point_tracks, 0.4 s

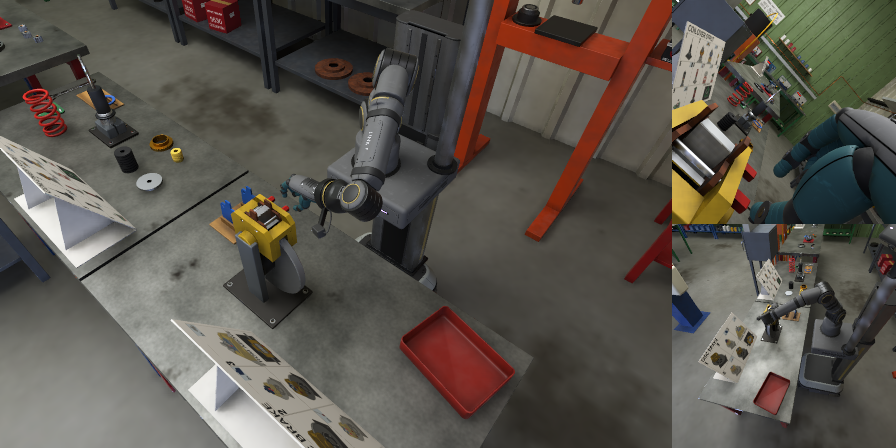R -101 -52 960, -38 34 86, -66 -76 1, 15, tips 13 20 105, 13 58 105, 5 37 63. Base. Camera 987, 0 -67 -74
0: (307.0, 176.5, 0.856)
1: (294.9, 205.5, 0.960)
2: (284.8, 193.8, 0.960)
3: (0.013, 0.020, 0.105)
4: (0.013, 0.058, 0.105)
5: (0.005, 0.037, 0.063)
base: (0.000, 0.000, 0.000)

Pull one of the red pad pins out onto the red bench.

0: (306.9, 177.8, 0.859)
1: (294.6, 206.5, 0.963)
2: (284.6, 194.8, 0.963)
3: (0.012, 0.020, 0.105)
4: (0.012, 0.058, 0.105)
5: (0.005, 0.036, 0.063)
